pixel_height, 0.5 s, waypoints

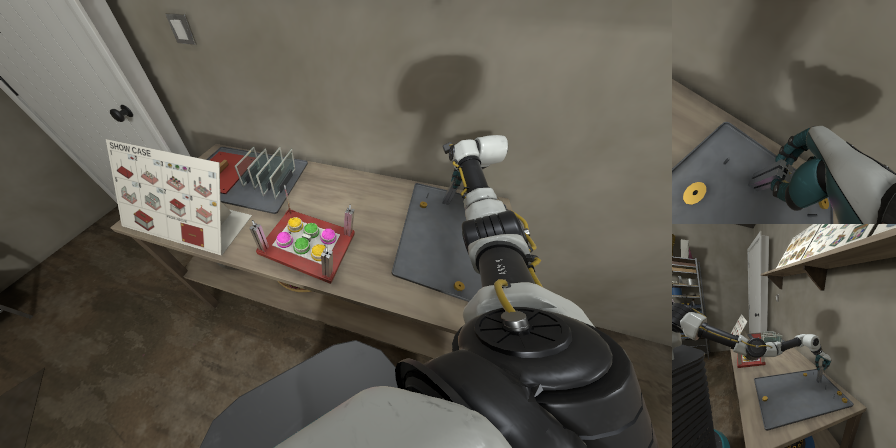R 452 526 662, 0 100 0, 37 0 93, 20, tips 15 29 124, 24 65 125, 6 65 125, -10 40 62, -21 39 56. Base. Camera 637, 1 76 65, 100 -1 0

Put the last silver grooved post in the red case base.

R450169168499485500486t501506499i500497499m500498499r500501497l500501497 B500500500
